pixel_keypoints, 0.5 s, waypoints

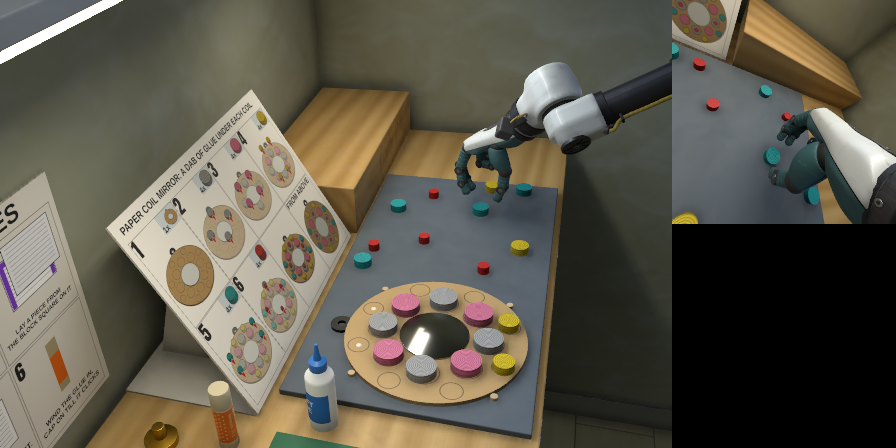R 252 -59 1243, 7 85 52, -73 -32 61, 41, tips 15 19 124, 24 75 126, 7 75 125, -10 40 66, -21 39 59. Base. Camera 684, -7 -85 -53

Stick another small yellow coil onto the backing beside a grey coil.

R657337555666438548642418557t500500500i500500500m500500500r500500500l500500500 B500500500
